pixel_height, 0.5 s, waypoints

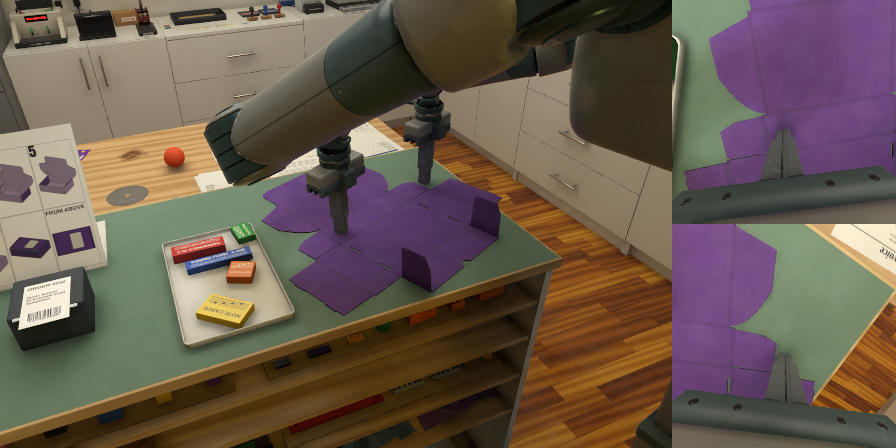R 207 648 1188, 0 100 -1, 70 0 71, 0. L -9 647 969, 5 100 4, 70 -6 71, 0. Base. Camera 662, -2 55 84, 100 3 0

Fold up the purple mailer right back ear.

R421182007501500500505 L341231003501500500505 B500500500
